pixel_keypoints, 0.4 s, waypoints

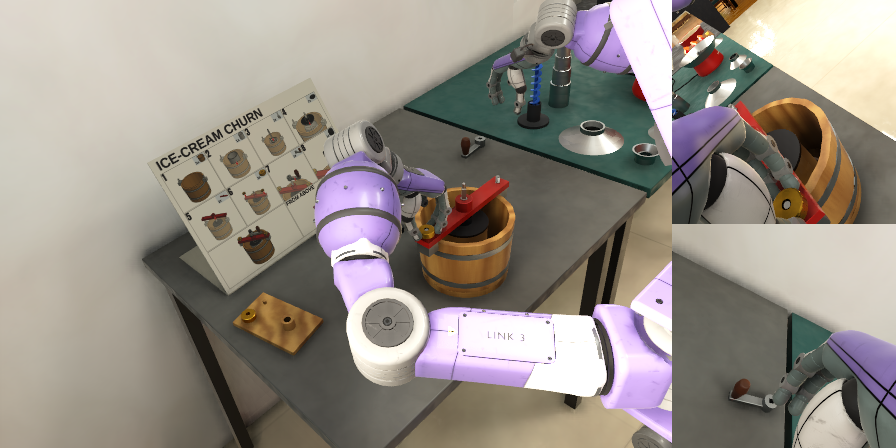R 371 -261 1229, 15 78 61, -42 -51 75, 47, tips 15 16 124, 24 77 125, 7 78 125, -10 40 66. L 152 9 966, 14 78 61, -85 41 -32, 19, tips 16 -30 124, 24 -65 125, 6 -64 125, -10 -43 56. Base. Camera 1557, -14 -78 -61

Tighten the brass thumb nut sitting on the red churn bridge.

R671239500680328498659310502t500500500i500500500m500500500r500500500 L584418500577514499598498501t500502500i500497500m500497500r500500500 B500500500
